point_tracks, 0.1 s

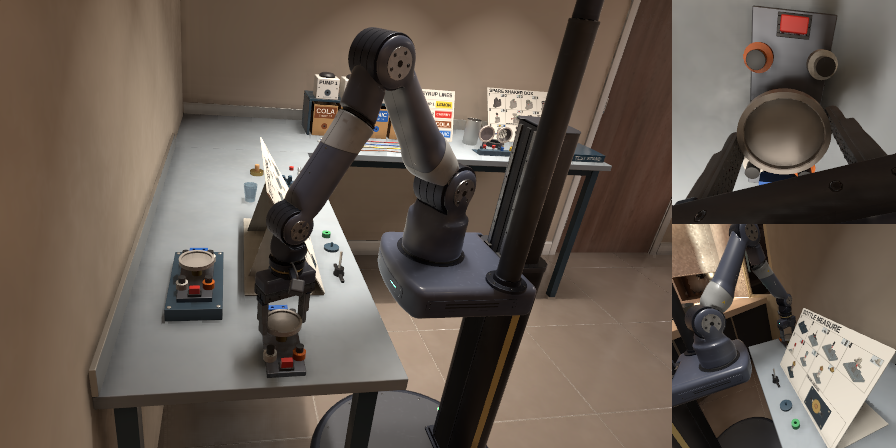R -108 199 1009, -10 90 43, -82 16 -54, 78. Base. Camera 676, 11 -90 -43
0: (285.4, 270.0, 0.958)
1: (302.5, 314.4, 1.035)
2: (260.0, 327.4, 0.982)
base: (0.000, 0.000, 0.000)

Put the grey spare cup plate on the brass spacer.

0: (285.4, 270.2, 0.958)
1: (302.5, 318.1, 1.025)
2: (260.4, 323.9, 0.993)
